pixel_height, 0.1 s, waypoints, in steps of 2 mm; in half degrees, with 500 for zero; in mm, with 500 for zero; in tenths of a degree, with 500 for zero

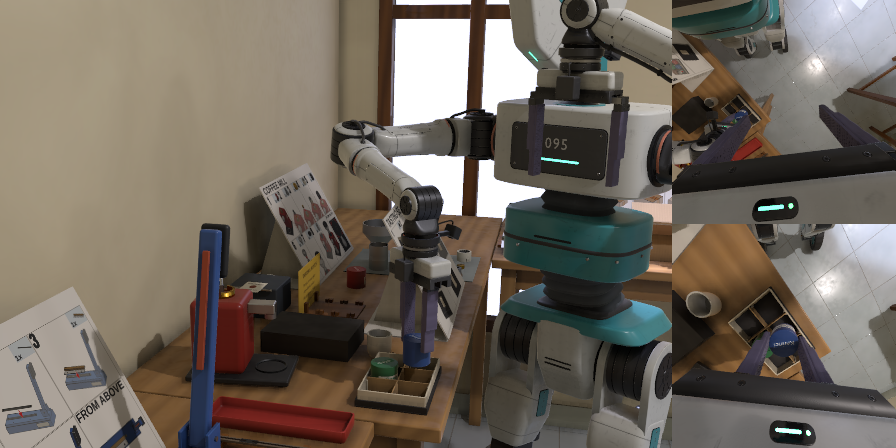R 154 556 1400, 0 100 0, 50 0 -87, 51. L 389 225 1307, 0 100 0, 71 0 -70, 128. Base. Camera 1457, 0 23 97, 100 -1 0

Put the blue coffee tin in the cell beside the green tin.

R416351440500500500493 L571172616 B499500500
